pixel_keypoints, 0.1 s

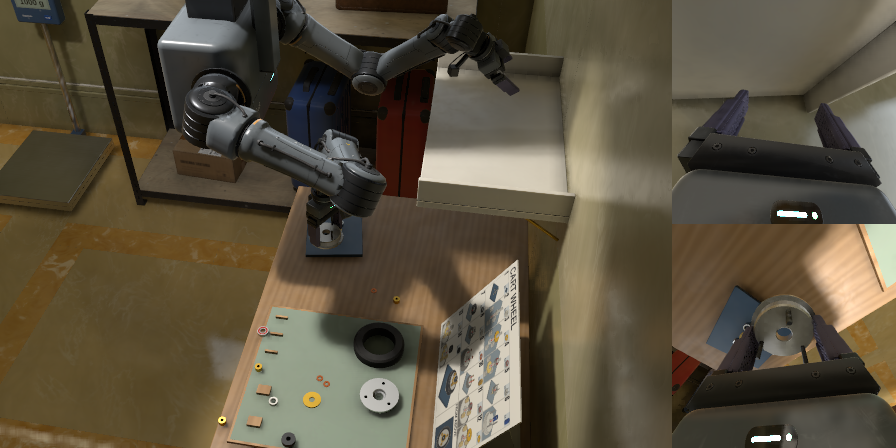R -26 22 1912, 2 73 69, -66 52 -54, 77. L 441 -383 1841, 66 32 68, -6 -88 47, 94. Base. Camera 1459, -2 -73 -69

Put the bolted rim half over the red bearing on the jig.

R484440517496479515475503518 L646241500 B500500500
